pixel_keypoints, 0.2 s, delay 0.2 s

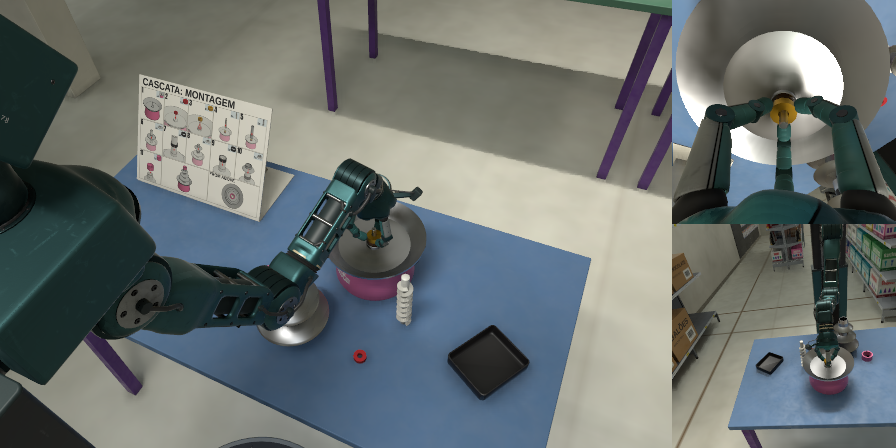R 83 23 1203, 7 66 75, -47 69 -56, 28, tips 0 -24 152, 19 11 152, -18 10 152. Camera 1781, -7 -65 -75

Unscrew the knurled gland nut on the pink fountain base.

R535458500536507498535522503t500518492i478487487m518490489
